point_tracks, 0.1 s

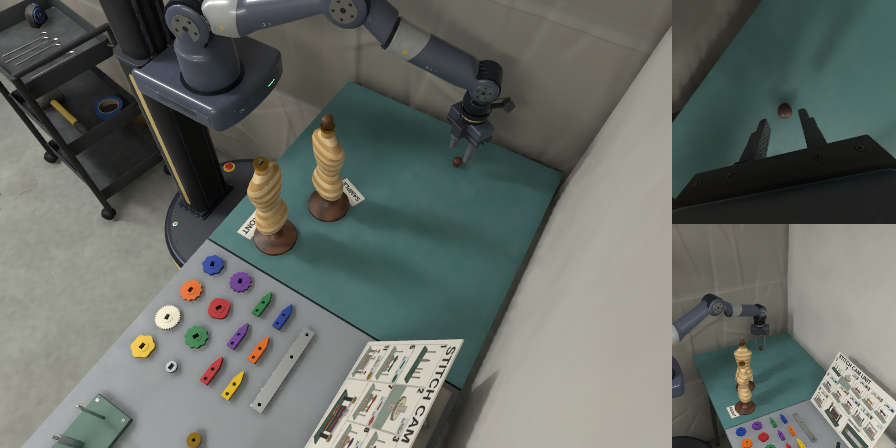R 318 -188 1209, -1 53 85, 52 73 -45, 43. Base. Camera 986, 1 -53 -85
0: (471.8, 115.3, 1.107)
1: (452.2, 141.2, 1.223)
2: (467.8, 157.5, 1.195)
base: (0.000, 0.000, 0.000)

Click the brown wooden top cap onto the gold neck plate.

0: (471.2, 117.9, 1.114)
1: (451.7, 143.4, 1.230)
2: (467.2, 159.6, 1.202)
